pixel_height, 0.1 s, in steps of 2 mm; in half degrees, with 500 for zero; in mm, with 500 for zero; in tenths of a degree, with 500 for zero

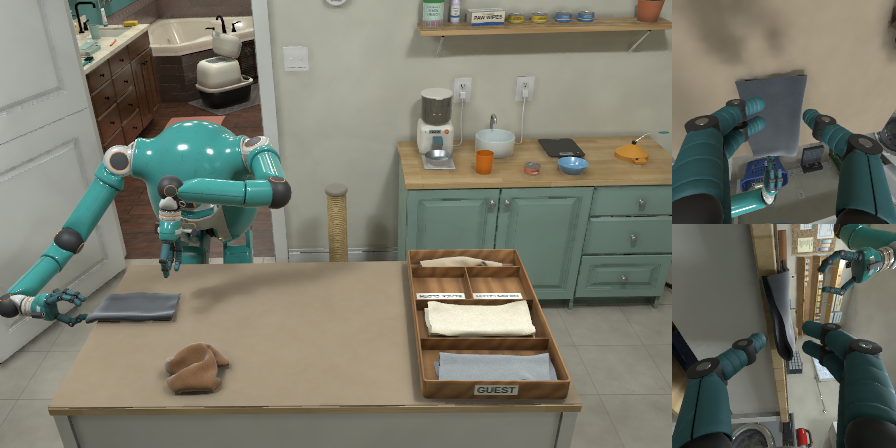R -791 1078 1470, 99 -3 -14, -3 -100 0, 38, tips 0 -28 146, 12 27 147, -12 27 147. L -504 944 1469, -11 97 -23, -5 -24 -97, 39, tips 0 29 146, 12 -28 147, -12 -28 147. Base. Camera 1878, -2 48 87, 100 3 0

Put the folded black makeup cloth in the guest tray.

R083309398499499498499t500500500i500500500m500499500 L169268467500500500501t500500500i500500500m500500500 B500500500
